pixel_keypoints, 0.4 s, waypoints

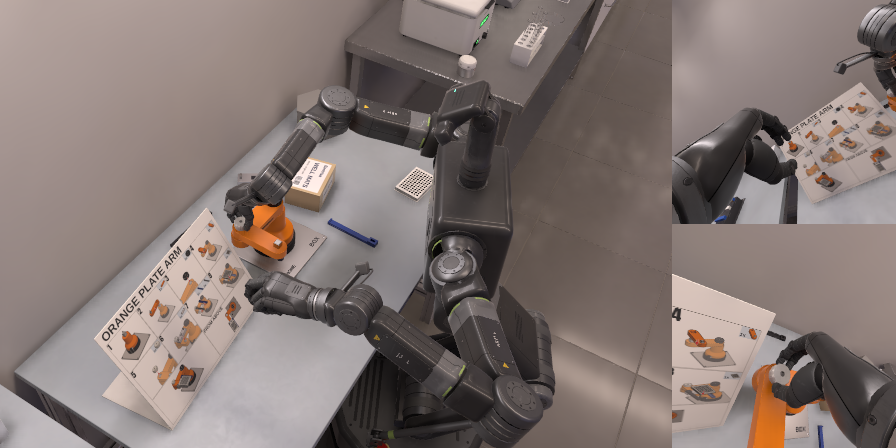R -236 -6 1655, -7 70 72, -66 -57 49, 26, tips 14 26 124, 24 67 125, 5 66 125, -10 42 56, -22 42 51. L -139 152 1292, -54 41 73, 74 64 19, 30, tips 15 -24 124, 24 -69 126, 6 -69 125, -10 -40 66, -22 -40 59. Base. Camera 1423, 7 -68 -73

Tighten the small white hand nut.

R403442498406501500404488499t504525492i498486496m500490496r500500500l501499501 L459583500438627500418603500t500500501i501500500m500500500r500500500l500500500 B500500500
